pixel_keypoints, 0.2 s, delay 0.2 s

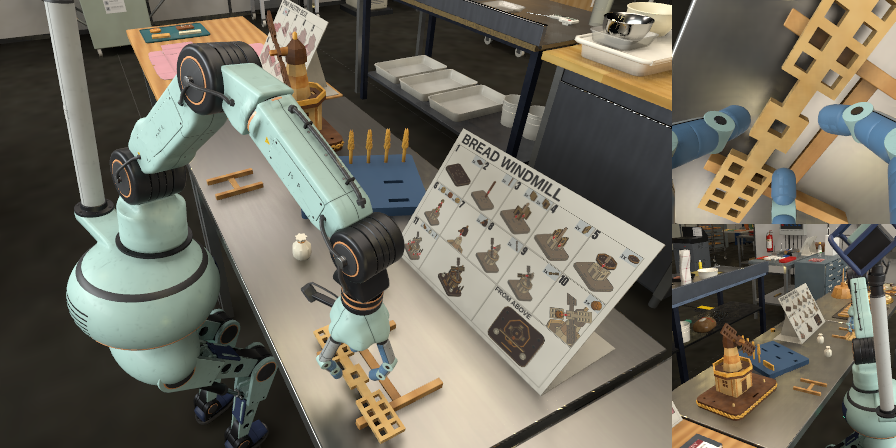R 32 226 754, -3 78 62, 87 -28 40, 51, tips 0 -33 146, 29 17 147, -29 17 147. Base. Camera 690, 0 -79 -61

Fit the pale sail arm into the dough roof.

R522637495499724495539696496t500499501i500500500m500500500 B500500500
